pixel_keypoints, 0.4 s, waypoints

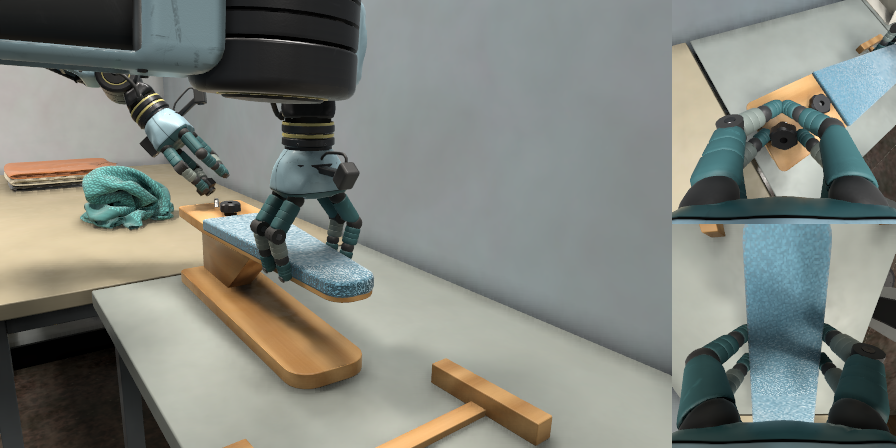R -33 42 648, -1 97 25, -84 13 -53, 62, tips 19 -38 131, 19 41 132, -19 43 132, -19 -42 131. L -206 -77 902, 68 73 5, 1 6 -100, 0, tips 19 3 130, 19 -8 131, -19 -22 131, -19 22 131. Base. Camera 1115, 1 -97 -25

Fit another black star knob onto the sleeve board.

R472402501495544495446557507t500520496i500462491m500459490r500540490 L344329483381426497381425502t500493496i500512494m500512496r500487496 B500500500
